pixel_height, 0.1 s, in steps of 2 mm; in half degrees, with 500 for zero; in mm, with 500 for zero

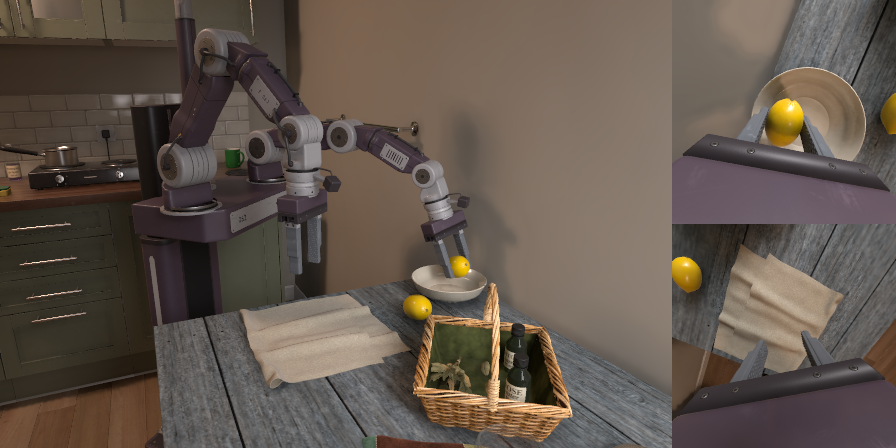R -67 337 902, 0 100 0, -48 0 -88, 59. L 313 454 1150, 31 94 -15, -83 19 -52, 53. Camera 1297, 0 27 96, 100 1 0

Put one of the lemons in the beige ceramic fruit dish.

R304261480 L457276410500500499482
